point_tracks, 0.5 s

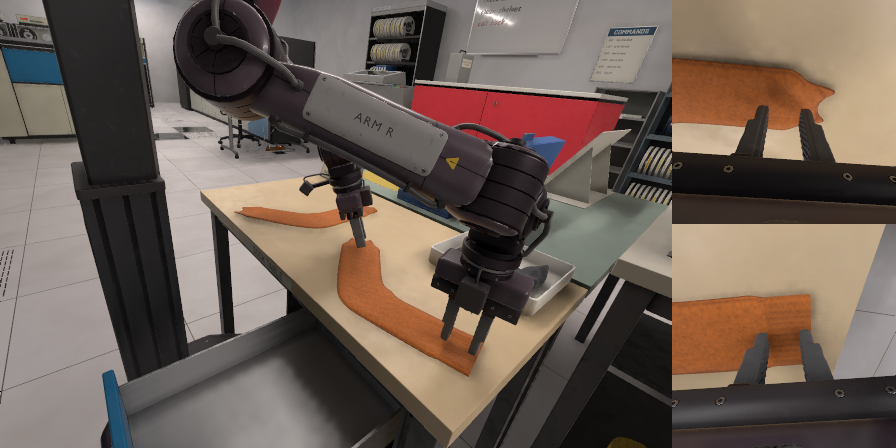R 182 165 458, -9 90 42, 78 33 -53, 30. L 56 31 712, 26 89 38, 9 -41 91, 30. Base. Camera 530, 8 -90 -42
0: (484.2, 266.9, 0.407)
1: (443.5, 327.6, 0.471)
2: (477.5, 345.6, 0.444)
10: (347.0, 187.5, 0.667)
11: (360.0, 232.0, 0.735)
12: (359.5, 242.0, 0.690)
base: (0.000, 0.000, 0.000)

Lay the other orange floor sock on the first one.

0: (474.8, 273.2, 0.416)
1: (440.0, 333.9, 0.477)
2: (466.4, 348.2, 0.455)
10: (346.0, 194.4, 0.668)
11: (359.1, 239.9, 0.728)
12: (358.8, 247.0, 0.696)
